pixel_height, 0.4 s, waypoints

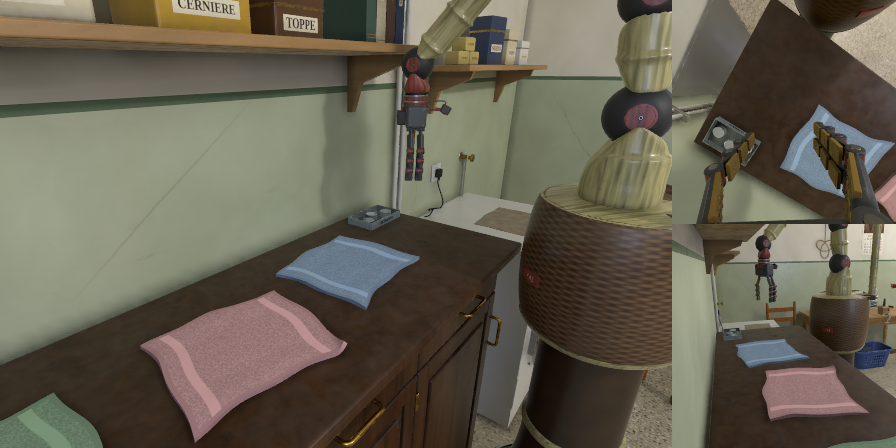R 211 270 1120, 1 100 2, -7 2 -100, 92. Camera 493, 0 36 93, 100 1 0

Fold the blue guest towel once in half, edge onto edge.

R385199159502518501468
